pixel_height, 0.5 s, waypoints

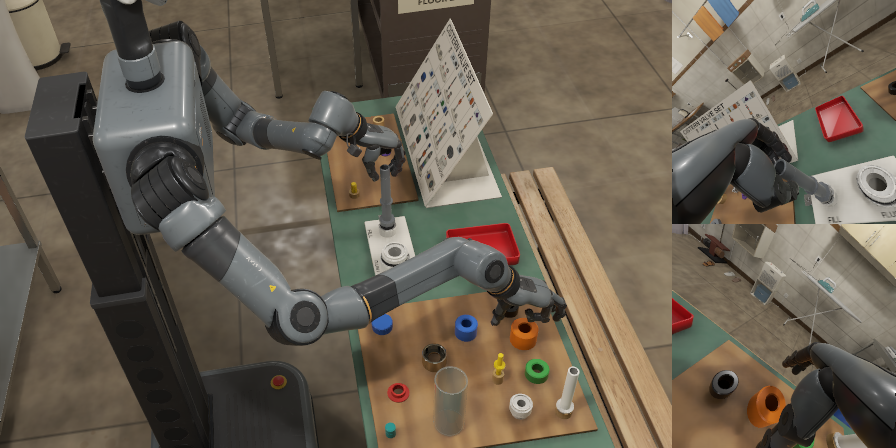R 284 1232 948, 0 100 0, 99 0 13, 96, tips 17 -13 122, 29 106 124, 6 107 124, -13 40 67. L 20 1117 1276, 0 100 -1, -90 -1 -44, 26, tips 17 -25 123, 25 -68 125, 6 -68 124, -13 -40 66. Base. Camera 1310, -5 70 71, 100 8 0

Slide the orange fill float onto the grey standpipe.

R525315078t500500500i500500500m500500500r500500500 L383171193501455500499t500500500i500500500m500500500r500500500 B500500500
